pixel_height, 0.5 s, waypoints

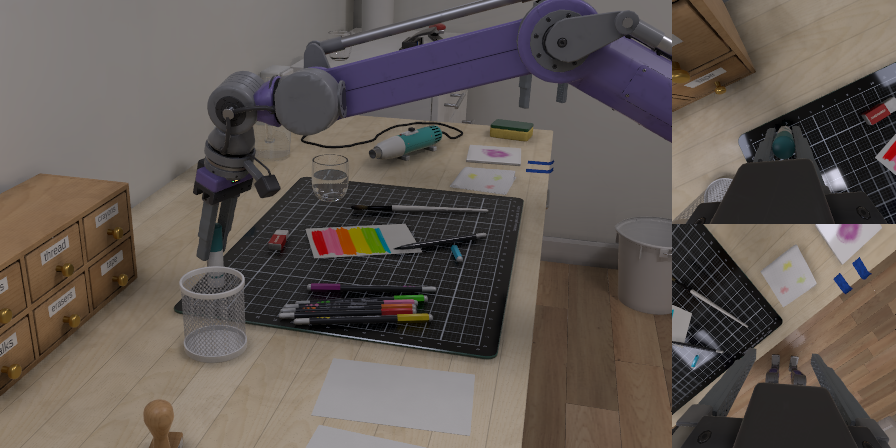R 383 343 1447, 0 100 0, 87 0 49, 80. L -180 485 1086, -22 96 16, 58 0 81, 23. Camera 551, 0 38 93, 100 -1 0

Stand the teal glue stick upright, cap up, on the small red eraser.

L209218111500500500477
